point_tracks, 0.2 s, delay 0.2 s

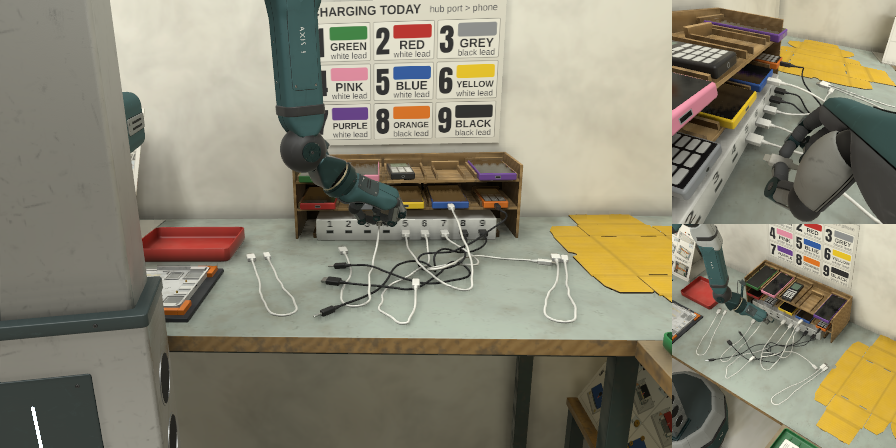R 84 3 1057, 12 65 75, 98 2 -17, 1, tips 18 34 106, 19 57 108, 7 44 63. Base. Camera 1178, -3 -96 -29
0: (375.4, 180.1, 0.967)
1: (373.8, 224.7, 1.059)
2: (384.9, 224.9, 1.055)
3: (0.018, 0.034, 0.106)
4: (0.019, 0.057, 0.108)
5: (0.007, 0.044, 0.063)
base: (0.000, 0.000, 0.000)

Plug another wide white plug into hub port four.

0: (352.0, 182.2, 0.963)
1: (351.5, 226.8, 1.054)
2: (362.1, 227.0, 1.052)
3: (0.019, 0.042, 0.102)
4: (0.021, 0.048, 0.102)
